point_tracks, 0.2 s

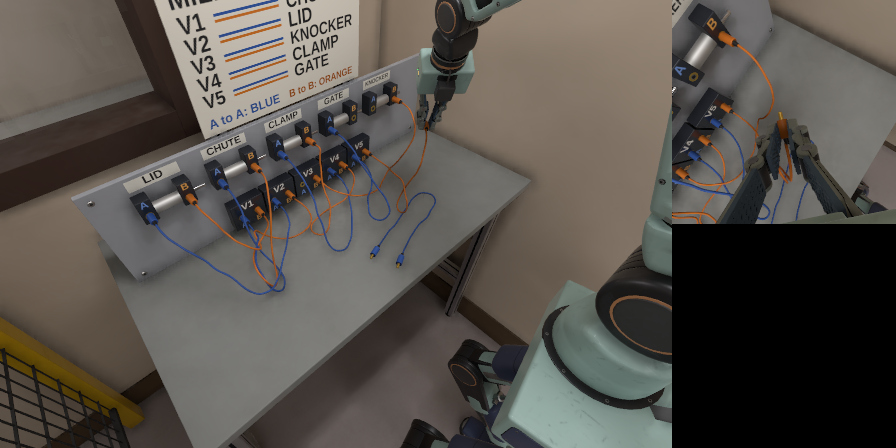R 214 -242 787, 5 33 94, 100 0 -6, 12. Camera 1420, -4 -69 -72
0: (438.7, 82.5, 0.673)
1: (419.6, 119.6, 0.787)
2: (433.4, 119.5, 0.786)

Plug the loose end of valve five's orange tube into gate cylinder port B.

0: (422.7, 78.7, 0.670)
1: (402.1, 117.7, 0.781)
2: (410.2, 116.3, 0.784)
